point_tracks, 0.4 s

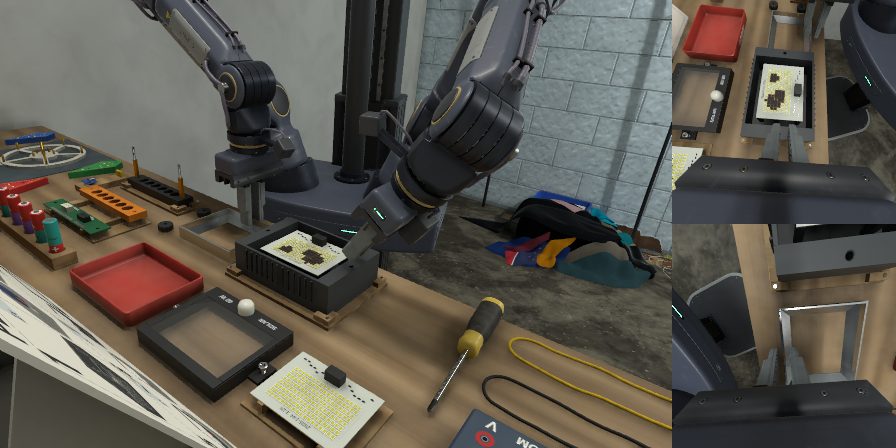R -148 -15 791, -5 89 45, -62 32 -72, 16. L 28 31 589, -49 56 66, 61 -32 72, 11. Base. Camera 1163, 5 -90 -43
0: (248.6, 148.7, 0.737)
1: (258.5, 211.4, 0.804)
2: (243.2, 217.7, 0.778)
10: (411.5, 190.7, 0.509)
11: (362.9, 242.5, 0.600)
12: (349.3, 250.9, 0.578)
base: (0.000, 0.000, 0.000)

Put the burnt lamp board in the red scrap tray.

0: (247.8, 118.8, 0.715)
1: (258.1, 185.8, 0.782)
2: (242.4, 191.5, 0.756)
10: (411.7, 190.9, 0.509)
11: (363.0, 242.6, 0.600)
12: (349.4, 250.9, 0.578)
